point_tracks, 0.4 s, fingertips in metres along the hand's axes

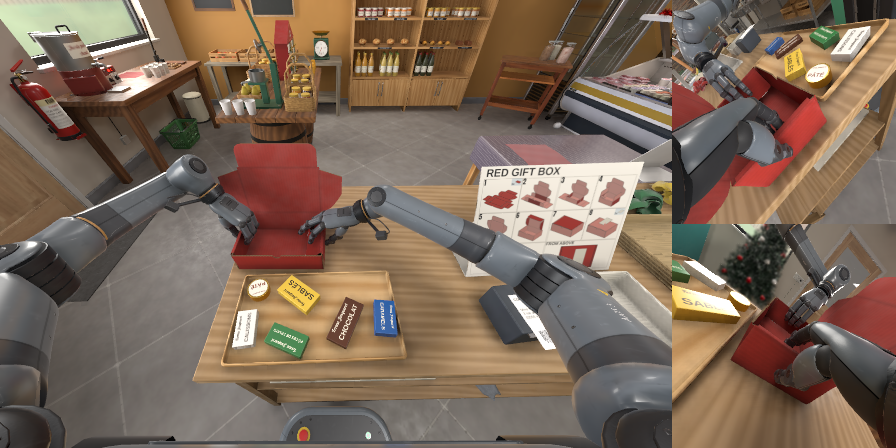R -32 51 675, -33 65 68, -94 -26 -21, 50, tips 18 41 124, 27 90 126, 6 124 123, -16 90 123. L -283 41 674, -5 70 71, -96 -23 16, 4, tips 16 -42 124, 25 -66 124, 6 -58 128, -13 -56 121. Base. Head 0 46. Camera 1382, 0 -70 -72
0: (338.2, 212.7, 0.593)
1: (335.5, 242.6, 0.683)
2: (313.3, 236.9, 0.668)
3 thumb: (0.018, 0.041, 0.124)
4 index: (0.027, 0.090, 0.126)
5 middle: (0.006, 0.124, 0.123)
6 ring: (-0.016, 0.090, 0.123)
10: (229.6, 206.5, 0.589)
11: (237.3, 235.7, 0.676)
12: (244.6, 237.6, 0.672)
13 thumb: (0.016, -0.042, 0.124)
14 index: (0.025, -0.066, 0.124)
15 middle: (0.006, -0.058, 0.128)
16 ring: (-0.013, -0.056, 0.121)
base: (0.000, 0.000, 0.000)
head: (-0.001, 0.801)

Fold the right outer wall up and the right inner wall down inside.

0: (329.2, 210.0, 0.590)
1: (332.9, 240.2, 0.677)
2: (314.7, 238.0, 0.672)
3 thumb: (0.017, 0.044, 0.122)
4 index: (0.027, 0.087, 0.126)
5 middle: (0.006, 0.125, 0.122)
6 ring: (-0.016, 0.088, 0.123)
10: (230.0, 206.9, 0.591)
11: (238.2, 236.2, 0.677)
12: (244.1, 237.8, 0.674)
13 thumb: (0.020, -0.075, 0.106)
14 index: (0.025, -0.065, 0.123)
15 middle: (0.006, -0.025, 0.106)
